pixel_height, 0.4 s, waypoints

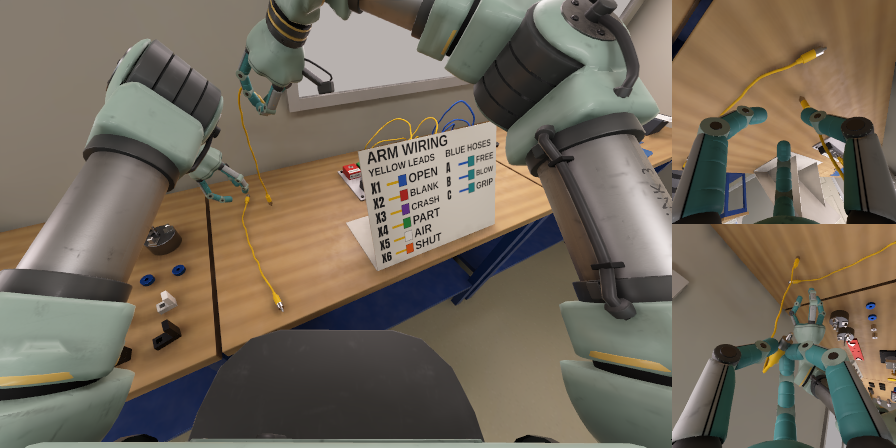R -149 155 486, -51 77 39, -61 0 -79, 6, tips 0 -15 146, 6 7 142, -5 7 142. L -288 396 517, 38 91 18, -27 -8 96, 45, tips 0 31 146, 27 -15 147, -26 -16 147. Base. Head 0 46. Camera 507, 0 72 69, 100 0 0

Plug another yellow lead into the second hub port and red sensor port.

R260097360500500500501t500522488i482486484m518485484 L235189111500500500499t500500500i500500500m500500500 B500500500
